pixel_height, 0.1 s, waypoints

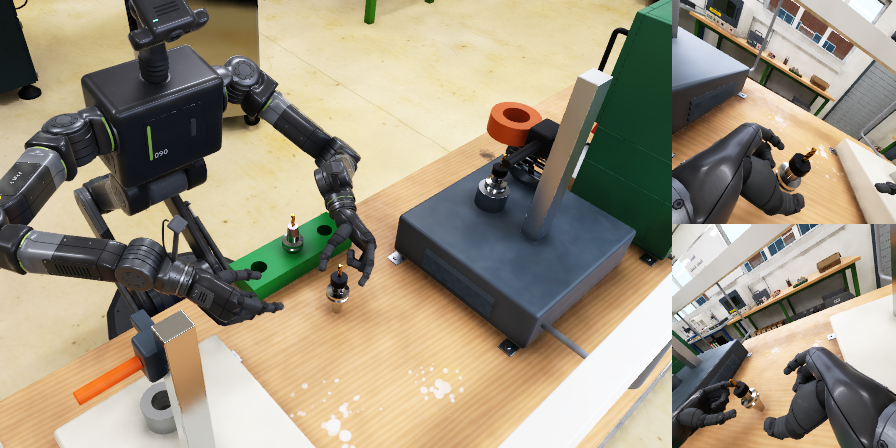R -81 833 708, 75 43 49, 54 1 -84, 46, tips 15 5 124, 15 88 126, 6 43 74, -10 40 66, -21 39 60. L 63 874 797, -36 40 -84, -92 -2 39, 47, tips 15 -4 124, 15 -90 126, 6 -43 74, -10 -41 66, -21 -39 60. Camera 962, 4 68 73, 100 -6 0

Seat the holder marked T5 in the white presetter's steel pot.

R303290097500499500501t500500500i500500500m500500500r500500499l500500500 L358233130500500500499t500500500i500500500m500500499l500500500
